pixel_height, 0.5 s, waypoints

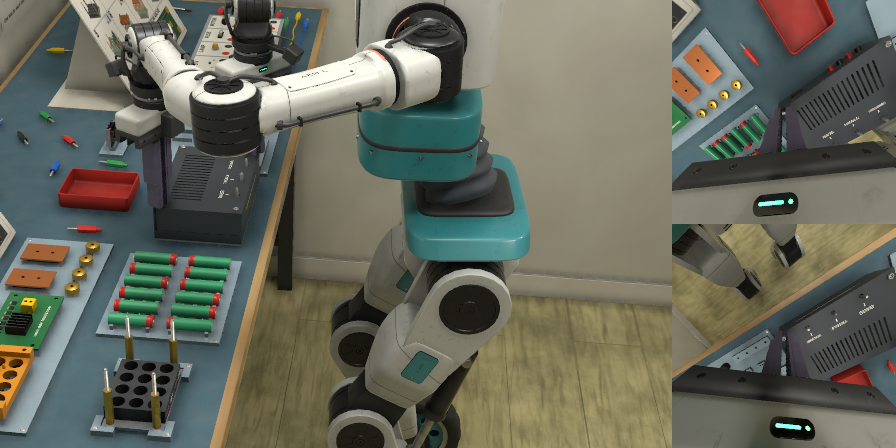R -108 905 1701, 0 100 0, -71 1 -71, 8. L -246 904 1521, 0 100 0, 53 0 85, 8. Base. Camera 984, 2 53 85, 100 -4 0

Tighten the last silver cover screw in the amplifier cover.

R253145079500532501514 L158196079500533500515 B500500500
